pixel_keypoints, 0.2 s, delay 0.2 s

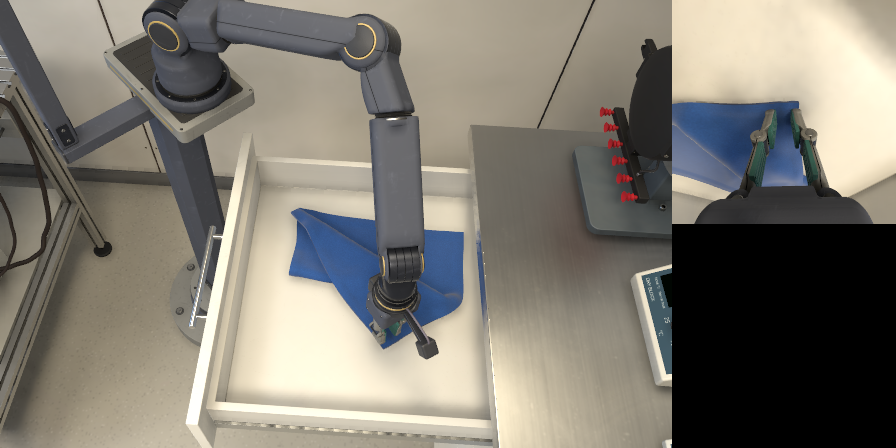R 86 181 1010, -2 56 83, -85 43 -31, 19. Camera 1725, 2 -55 -83

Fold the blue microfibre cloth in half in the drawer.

R559608506559650504546661508
